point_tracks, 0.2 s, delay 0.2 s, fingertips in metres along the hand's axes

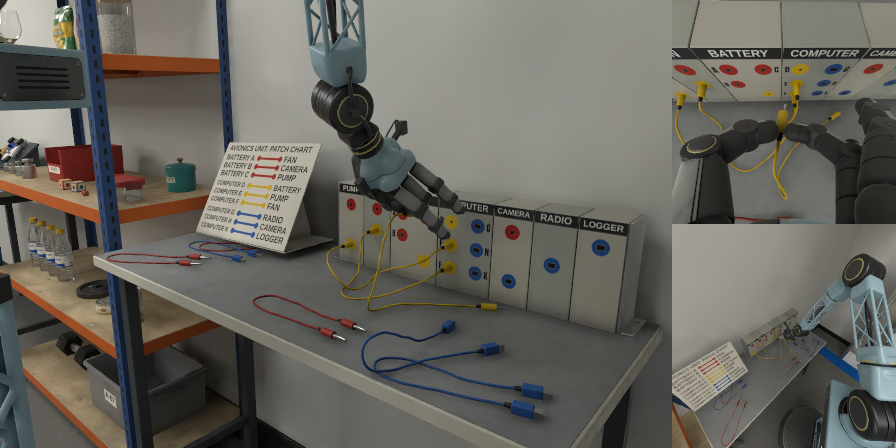R 143 -27 1041, 48 62 62, 69 17 -70, 5, tips 0 -18 160, 30 95 177, 0 10 161, -30 95 176. Base. Camera 412, -1 -97 -24
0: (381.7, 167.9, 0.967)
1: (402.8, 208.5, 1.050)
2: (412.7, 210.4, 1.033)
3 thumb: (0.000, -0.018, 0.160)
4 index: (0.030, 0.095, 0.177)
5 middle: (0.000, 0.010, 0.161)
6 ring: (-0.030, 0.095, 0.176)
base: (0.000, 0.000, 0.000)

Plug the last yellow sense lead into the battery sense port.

0: (372.4, 221.8, 0.999)
1: (397.9, 249.5, 1.088)
2: (405.4, 252.0, 1.074)
3 thumb: (0.000, 0.006, 0.141)
4 index: (0.030, 0.095, 0.176)
5 middle: (0.000, -0.022, 0.137)
